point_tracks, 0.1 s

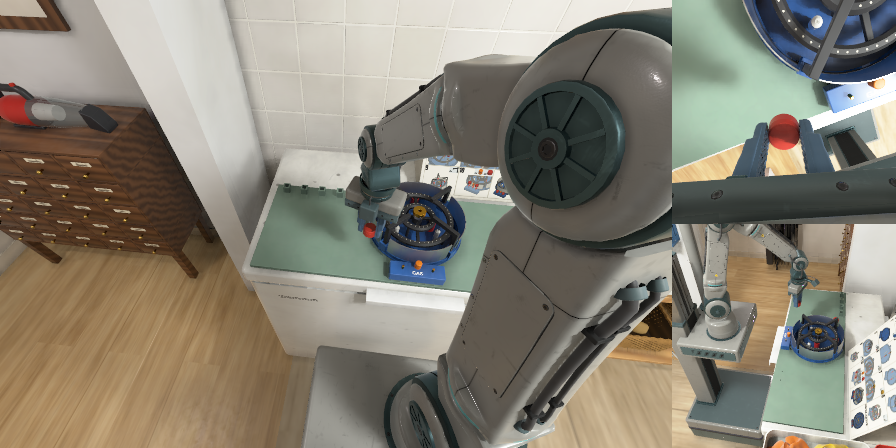R 76 10 651, -1 61 79, 90 35 -26, 29. Base. Camera 661, 0 -62 -78
0: (375.6, 189.6, 0.556)
1: (359.0, 223.6, 0.657)
2: (379.4, 231.3, 0.645)
base: (0.000, 0.000, 0.000)

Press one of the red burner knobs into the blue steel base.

0: (406.4, 198.9, 0.538)
1: (391.5, 234.4, 0.636)
2: (399.9, 238.3, 0.630)
